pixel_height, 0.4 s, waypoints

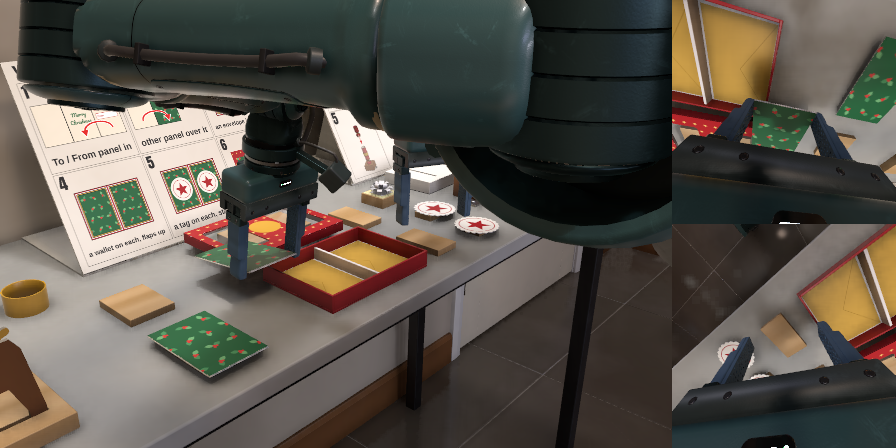R 134 335 885, -1 100 -1, -93 -1 -37, 86. L -87 343 755, -11 99 10, -69 0 -72, 76. Base. Camera 398, 0 37 93, 100 1 0

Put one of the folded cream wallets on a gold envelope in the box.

R464200057500542500496 L354231066493500491495
